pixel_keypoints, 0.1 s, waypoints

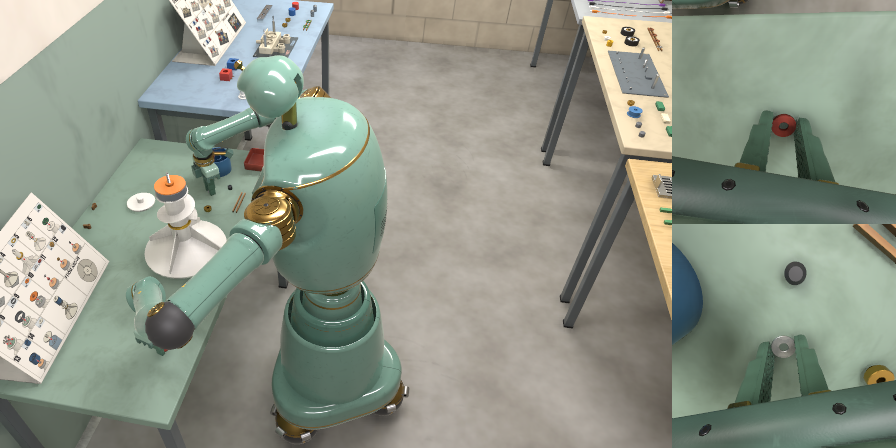R -437 -121 1964, 0 73 69, 57 57 -60, 22. L -453 322 1491, 0 73 69, -42 62 -66, 23. Base. Camera 1992, 0 -73 -69

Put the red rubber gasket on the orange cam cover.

R369407501373444499377451502 L317632490323682492332666489 B501500500
